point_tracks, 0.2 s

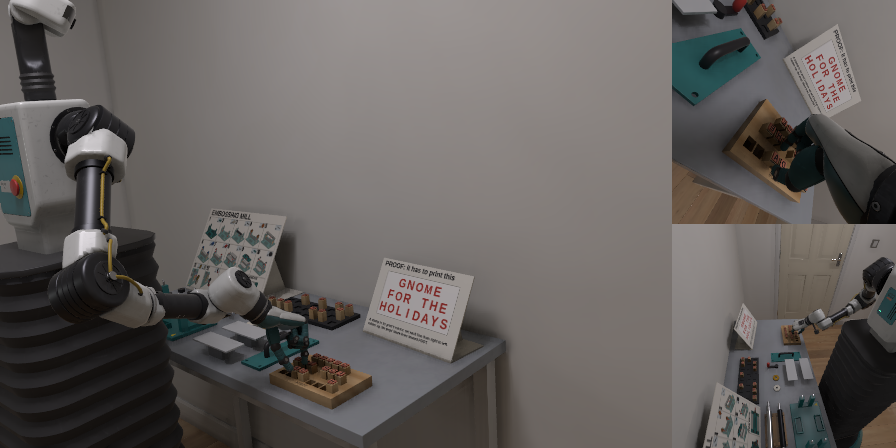R -86 300 1277, 32 94 -5, 70 -20 69, 14, tips 15 27 124, 14 68 126, 7 45 63, -10 43 56, -22 42 51. Base. Camera 595, -8 -98 -20
0: (277.6, 308.6, 1.284)
1: (289.2, 364.2, 1.265)
2: (301.0, 358.5, 1.289)
3: (0.015, 0.027, 0.124)
4: (0.014, 0.068, 0.126)
5: (0.007, 0.045, 0.063)
6: (-0.010, 0.043, 0.056)
7: (-0.022, 0.042, 0.051)
base: (0.000, 0.000, 0.000)

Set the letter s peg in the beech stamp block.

0: (278.8, 300.1, 1.293)
1: (291.0, 354.6, 1.279)
2: (300.2, 350.3, 1.298)
3: (0.015, 0.030, 0.124)
4: (0.016, 0.064, 0.125)
5: (0.006, 0.043, 0.074)
6: (-0.010, 0.040, 0.066)
7: (-0.021, 0.039, 0.059)
